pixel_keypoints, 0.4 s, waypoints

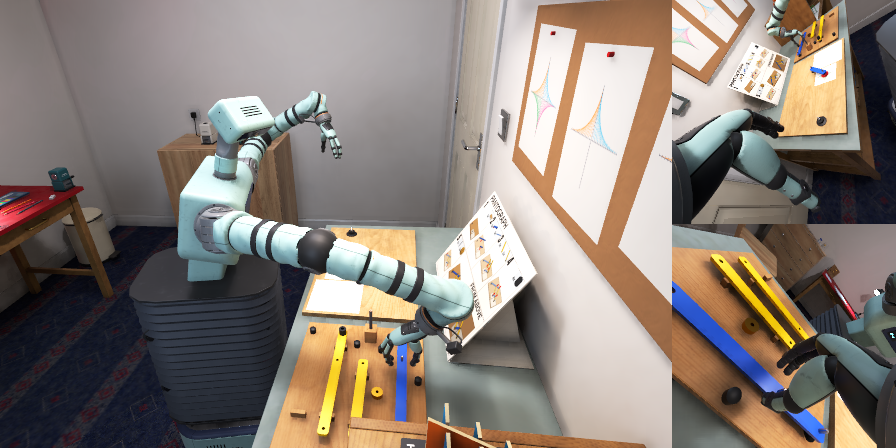R 148 308 878, 5 86 51, -99 -3 17, 35, tips 13 15 105, 18 63 105, 3 63 105. L -23 -276 1521, 5 88 47, -57 -36 74, 81, tips 13 10 103, 18 -89 104, 3 -90 105. Base. Camera 734, -5 -88 -46

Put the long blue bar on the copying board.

R566655500576714501554711500t500500500i500500500m500501501 L491347500 B500500500
